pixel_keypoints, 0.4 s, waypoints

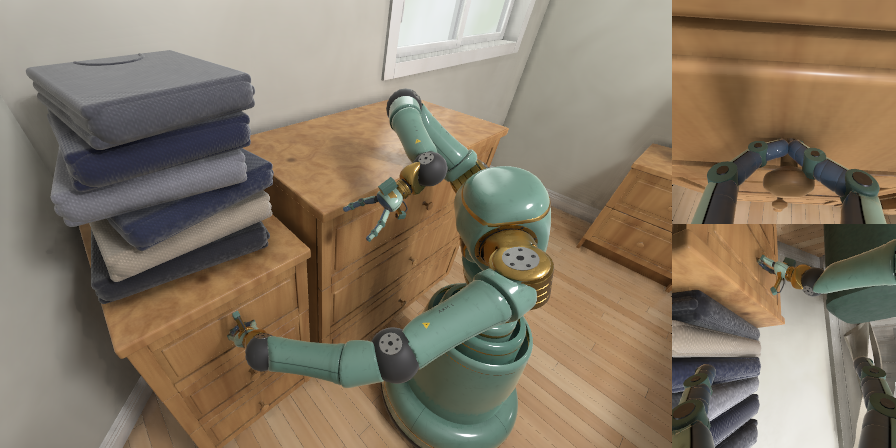R 44 -4 605, -80 60 2, 41 58 -70, 83, tips 0 -50 96, 0 49 97. L -236 248 736, -55 1 83, 77 -38 51, 0, tips 0 7 93, 0 -2 93. Camera 762, 3 -78 -63

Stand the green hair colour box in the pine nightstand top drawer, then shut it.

R570441500t500500500i500500500 L417673511405647510397653510t500480487i500528472
